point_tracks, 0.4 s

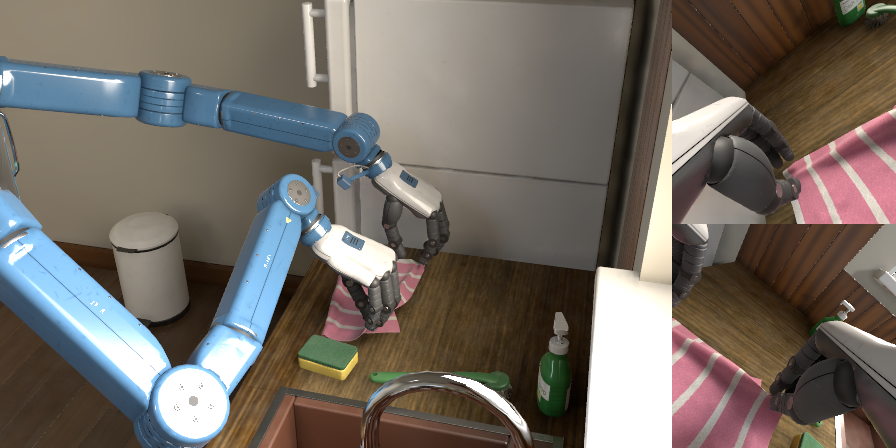R 73 163 1542, 15 86 48, 95 0 -30, 0, tips 21 54 178, 30 71 178, 5 69 178, -18 70 173, -40 73 155. L 163 60 1739, 4 85 52, -96 -12 26, 27, tips 21 -42 176, 30 -90 178, 6 -90 178, -17 -91 172, -39 -94 155. Camera 1001, -4 -86 -52
0: (365.5, 255.9, 1.484)
1: (368.7, 309.6, 1.545)
2: (379.0, 310.0, 1.539)
3: (0.021, 0.054, 0.178)
4: (0.030, 0.071, 0.178)
5: (0.005, 0.069, 0.178)
6: (-0.018, 0.070, 0.173)
7: (-0.040, 0.073, 0.155)
10: (412.5, 202.2, 1.677)
11: (401.0, 249.9, 1.745)
12: (422.6, 252.7, 1.733)
13: (0.021, -0.042, 0.176)
14: (0.030, -0.090, 0.178)
15: (0.006, -0.090, 0.178)
16: (-0.017, -0.091, 0.172)
17: (-0.039, -0.094, 0.155)

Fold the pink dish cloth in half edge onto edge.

0: (365.5, 255.8, 1.484)
1: (368.6, 309.6, 1.545)
2: (378.9, 310.0, 1.539)
3: (0.023, 0.072, 0.172)
4: (0.029, 0.062, 0.175)
5: (0.006, 0.065, 0.176)
7: (-0.039, 0.073, 0.155)
10: (412.3, 211.1, 1.688)
11: (400.8, 258.2, 1.757)
12: (422.4, 261.1, 1.745)
13: (0.022, -0.042, 0.177)
14: (0.030, -0.091, 0.178)
16: (-0.018, -0.091, 0.172)
